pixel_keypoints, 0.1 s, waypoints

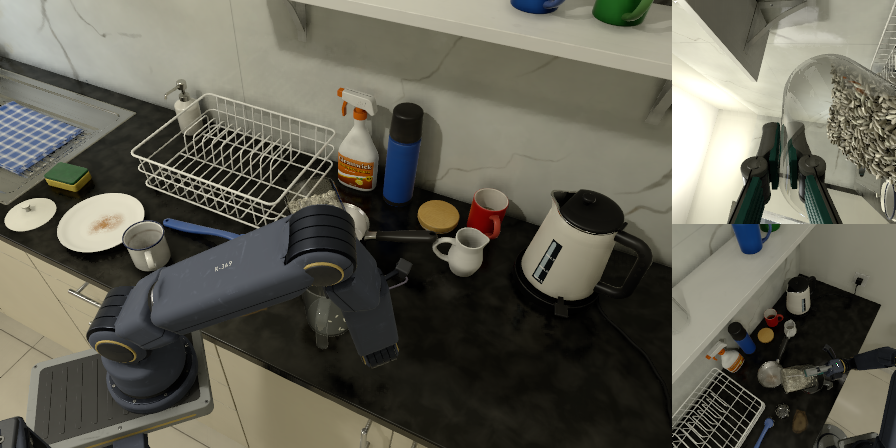R -14 -4 839, -34 -85 39, -10 45 89, 5. Camera 1700, 1 -70 -72

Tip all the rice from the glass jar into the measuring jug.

R517594502493495497492502492
